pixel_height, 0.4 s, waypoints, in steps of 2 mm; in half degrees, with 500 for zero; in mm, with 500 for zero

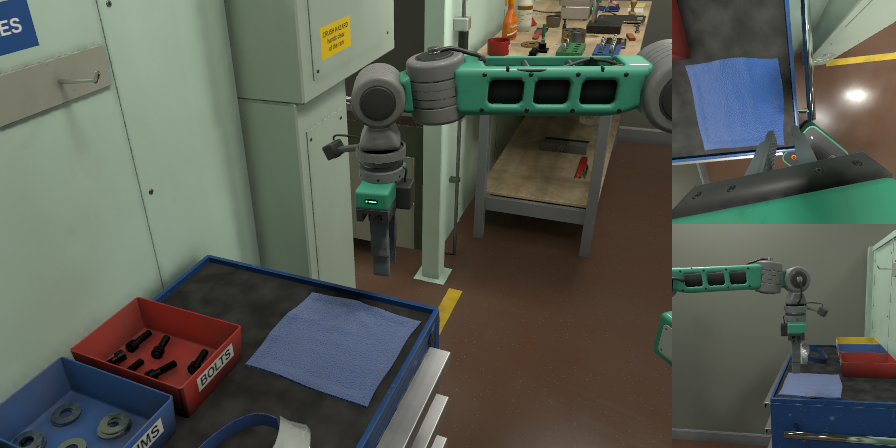R 46 505 801, 1 100 0, 33 0 95, 27. Camera 1564, -3 48 88, 100 6 0

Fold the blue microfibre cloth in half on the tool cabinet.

R360296494501518502500
